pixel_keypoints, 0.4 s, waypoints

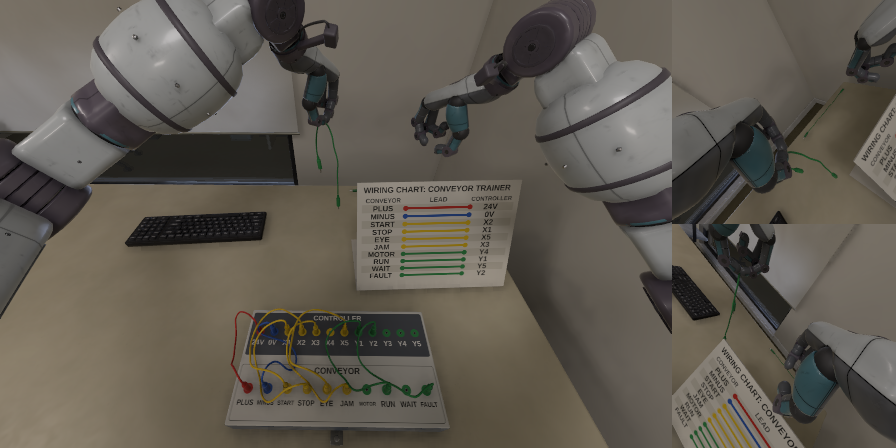R 219 -172 567, -2 71 71, -45 -64 62, 12, tips 24 35 133, 26 81 135, 9 54 93. L -31 -236 576, 0 70 72, -40 66 -64, 0, tips 24 -48 134, 28 -65 135, 9 -56 79. Base. Head 0 45. Camera 629, 0 -71 -71

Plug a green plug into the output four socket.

R583335517570421503562410503t500499500i501500500m500500500 L475223281477340314482335317t500496498i501504498m500500500 B500500500
